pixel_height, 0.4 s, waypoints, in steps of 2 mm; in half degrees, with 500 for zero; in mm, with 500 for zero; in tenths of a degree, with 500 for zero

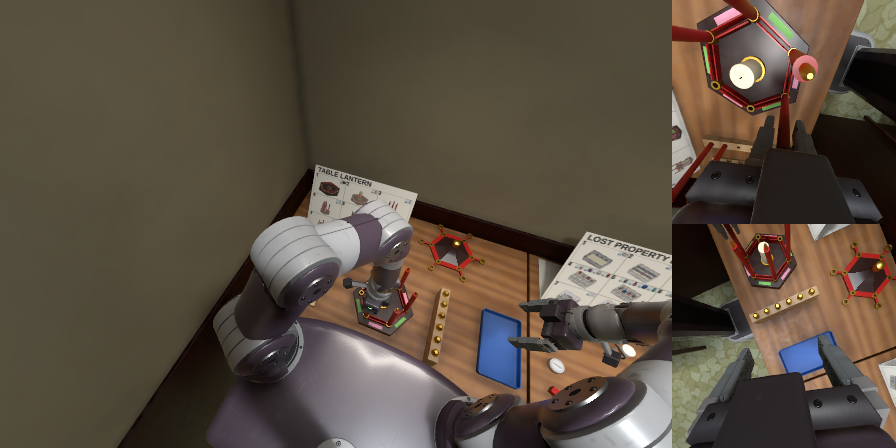R 458 684 184, -33 91 24, 57 0 82, 92. L 107 862 295, -8 100 3, -39 0 -92, 28. Base. Camera 1816, 0 81 58, 100 0 0

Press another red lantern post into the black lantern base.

R521323566 L370299498 B500500500
